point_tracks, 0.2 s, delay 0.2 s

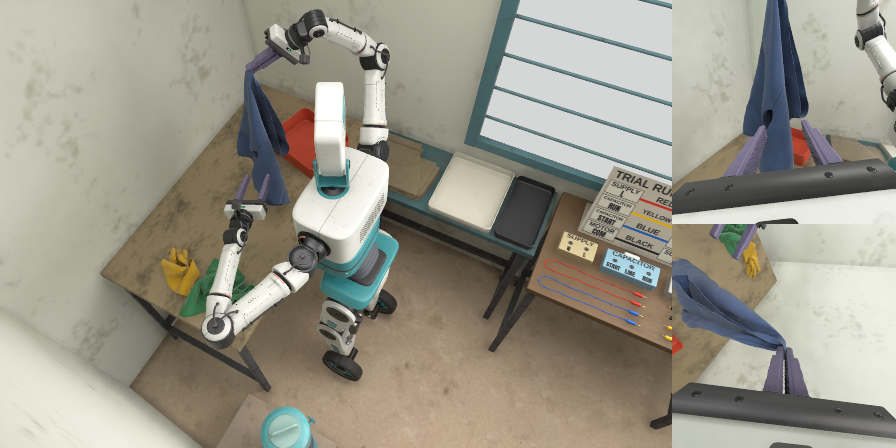R -263 -483 1575, -80 34 50, -59 -25 -77, 4. L -268 -155 1734, 17 -77 62, 97 2 -25, 64. Base. Camera 2596, -4 -52 -85
0: (278.9, 47.6, 1.515)
1: (253.0, 69.3, 1.584)
2: (247.5, 65.5, 1.565)
10: (246.7, 203.9, 1.660)
11: (268.1, 177.8, 1.723)
12: (245.2, 177.8, 1.744)
base: (0.000, 0.000, 0.000)

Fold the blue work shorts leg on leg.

0: (276.0, 45.9, 1.518)
1: (250.0, 67.1, 1.587)
2: (245.3, 64.0, 1.571)
10: (246.0, 204.4, 1.659)
11: (267.4, 178.2, 1.722)
12: (244.5, 178.2, 1.743)
base: (-0.012, 0.000, 0.016)
